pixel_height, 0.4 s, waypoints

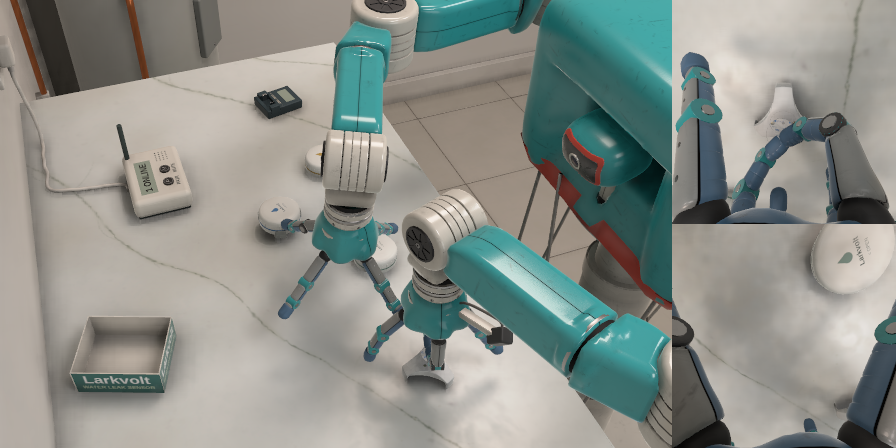R 3 756 676, -7 99 7, 72 10 -69, 126, tips 0 -105 99, 104 0 101, 0 104 100, -104 0 100. L 115 770 564, 1 100 0, 4 0 -100, 0, tips 0 4 110, 83 0 119, 0 -4 110, -75 0 122. Camera 811, 0 70 72, 100 0 0

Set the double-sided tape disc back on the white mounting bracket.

R339276055t500500501i501500499m500502498r499500499 L429353035504500501500t500492494i502500499m500514486r500500500
